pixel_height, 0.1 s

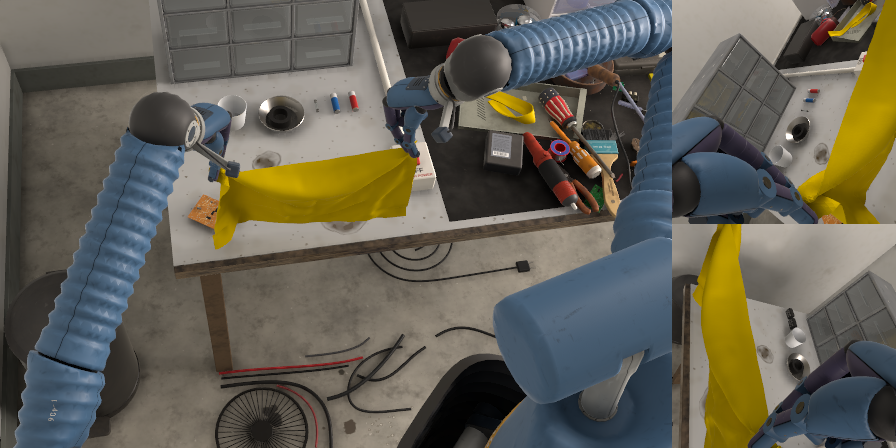R 176 1081 841, 8 99 -7, -83 10 55, 0, tips 17 27 144, 16 40 141, 6 38 69, -10 36 57. L -134 1081 785, 0 100 -1, -33 0 -94, 0, tips 16 -30 144, 15 -43 143, 6 -38 74, -9 -36 58. Camera 1370, 5 84 53, 100 -5 0

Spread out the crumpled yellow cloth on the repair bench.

R406145289t502540493i507469479m500499498r500500500 L214166289t502459492i508536475m500500497r500500500
